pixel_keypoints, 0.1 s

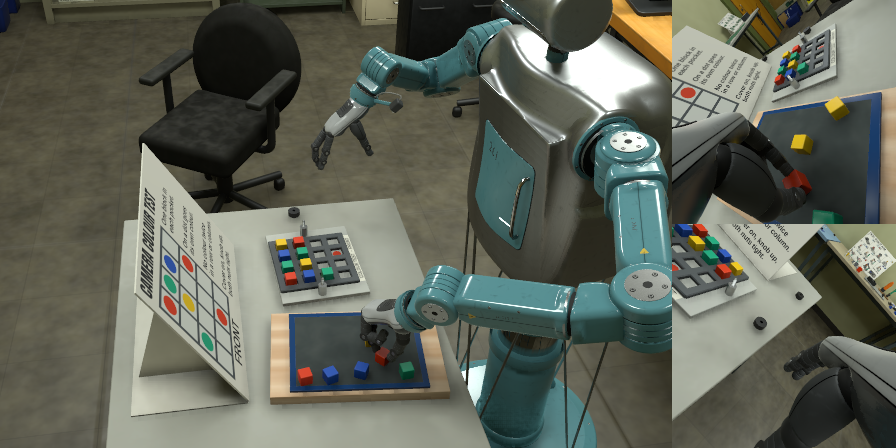R 20 -151 1779, 9 78 62, -95 25 -18, 96, tips 15 -12 123, 21 106 124, 4 106 125. L 80 213 1327, -2 80 60, 78 39 -49, 7, tips 15 -30 124, 16 -61 125, 6 -44 70. Base. Camera 1024, 2 -80 -60

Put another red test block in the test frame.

R503331500t500500500i500500500 L545580501546663503537656500t501487497i502513496m500500497 B500500500
